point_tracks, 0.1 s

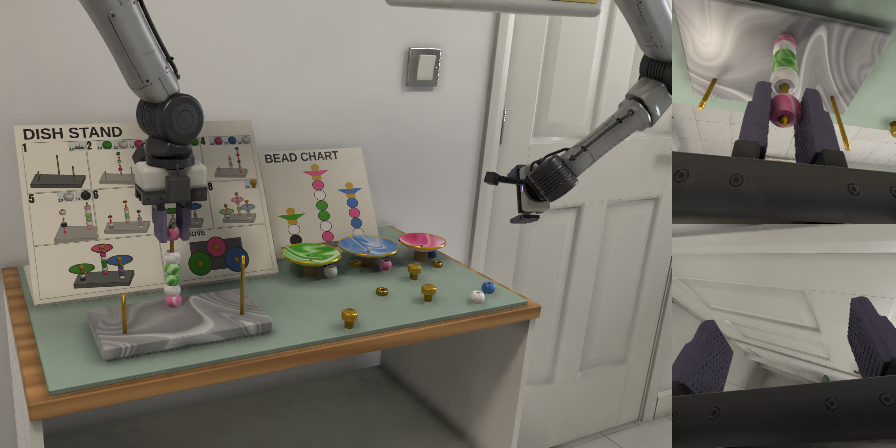R 412 -60 1572, -15 19 97, -2 -98 19, 94. L -248 10 1053, -5 95 29, 88 -9 46, 22. Base. Camera 1304, 5 -96 -29
0: (540.7, 183.8, 1.456)
1: (519.2, 221.4, 1.562)
2: (516.0, 172.1, 1.583)
10: (169.5, 151.5, 1.018)
11: (184.5, 228.5, 1.062)
12: (156.7, 231.1, 1.043)
base: (0.000, 0.000, 0.000)

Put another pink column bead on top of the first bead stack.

0: (540.7, 183.8, 1.456)
1: (519.2, 221.4, 1.562)
2: (515.9, 172.1, 1.583)
10: (169.4, 161.0, 1.021)
11: (177.3, 238.1, 1.061)
12: (163.5, 239.4, 1.051)
